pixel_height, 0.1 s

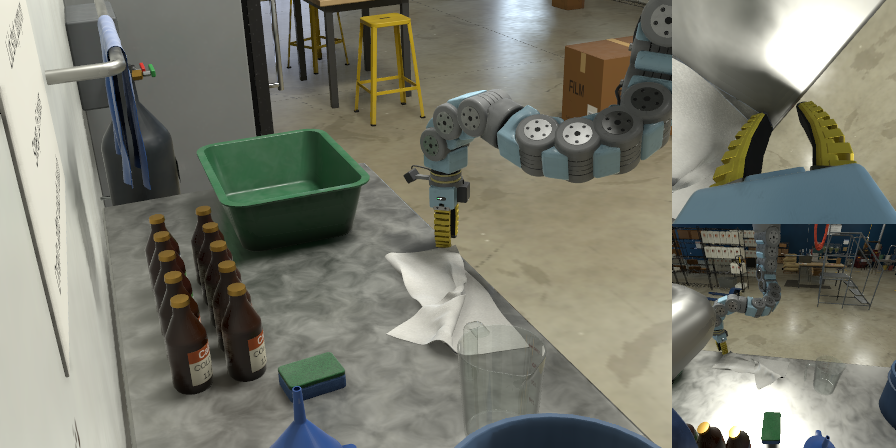R 184 774 1573, 0 100 0, 36 0 93, 37. Base. Camera 783, -3 42 91, 100 7 0

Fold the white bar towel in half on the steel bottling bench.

R445225045500507500504 B500500500
